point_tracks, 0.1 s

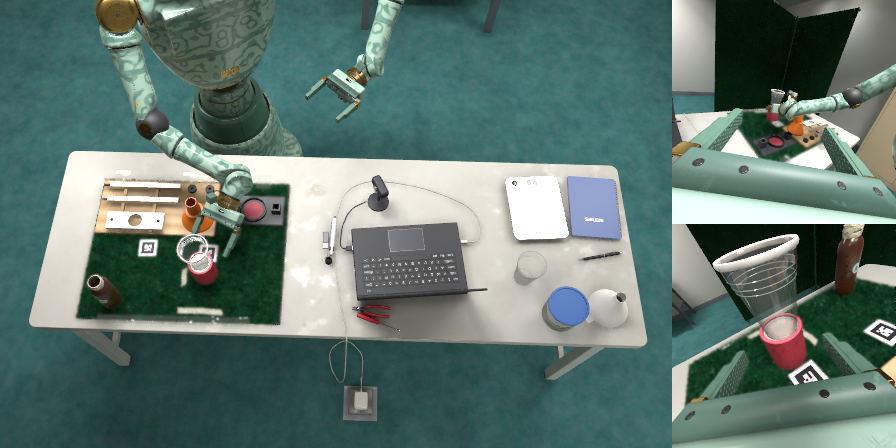R -368 62 1858, -40 91 2, -89 -40 21, 104. L -35 -342 1865, -67 66 -33, -74 -61 28, 110. Base. Camera 1801, 0 -42 -91
0: (225.3, 206.4, 1.855)
1: (227.0, 252.8, 1.845)
2: (190.8, 235.6, 1.871)
10: (350.4, 81.9, 1.905)
11: (307.0, 93.7, 1.883)
12: (339.6, 118.6, 1.847)
base: (0.000, 0.000, 0.000)

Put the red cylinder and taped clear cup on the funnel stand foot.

0: (222.6, 212.8, 1.855)
1: (222.0, 258.1, 1.846)
2: (190.5, 243.1, 1.868)
10: (350.4, 82.0, 1.905)
11: (307.0, 93.8, 1.883)
12: (339.6, 118.7, 1.847)
